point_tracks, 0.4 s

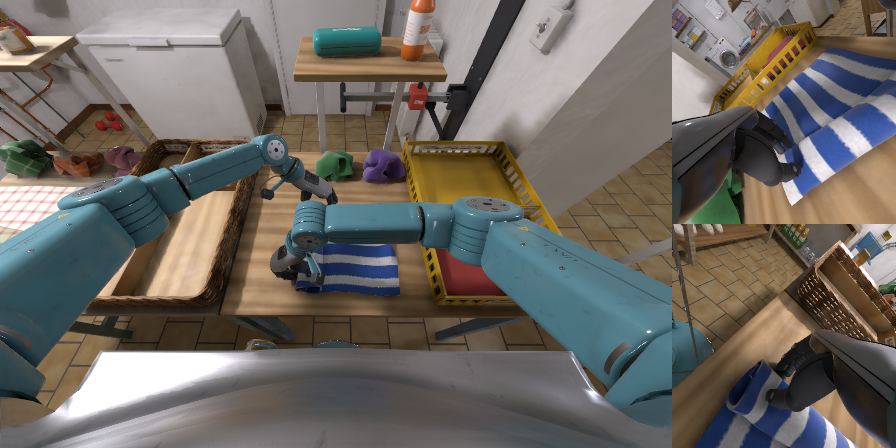R -96 130 580, 26 53 81, -97 12 23, 32, tips 15 23 124, 21 70 126, 4 71 125. L -50 -44 656, -2 54 84, -100 -2 -2, 26, tips 15 -27 124, 21 -67 125, 4 -67 125. Base. Head 0 57. Camera 581, 0 -54 -84
0: (276.3, 253.7, 0.483)
1: (307.5, 272.5, 0.574)
2: (288.9, 273.8, 0.586)
3: (0.015, 0.023, 0.124)
4: (0.021, 0.070, 0.126)
5: (0.004, 0.071, 0.125)
10: (315.8, 179.2, 0.555)
11: (310.1, 208.0, 0.656)
12: (325.7, 208.2, 0.656)
13: (0.015, -0.027, 0.124)
14: (0.021, -0.067, 0.125)
15: (0.004, -0.067, 0.125)
base: (0.000, 0.000, 0.000)
head: (0.001, 1.000)

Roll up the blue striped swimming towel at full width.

0: (274.5, 254.2, 0.486)
1: (307.6, 272.6, 0.574)
2: (288.8, 274.2, 0.588)
10: (291.1, 181.6, 0.557)
11: (296.3, 210.5, 0.660)
12: (314.0, 208.6, 0.652)
13: (0.015, -0.022, 0.124)
14: (0.021, -0.071, 0.125)
15: (0.004, -0.072, 0.125)
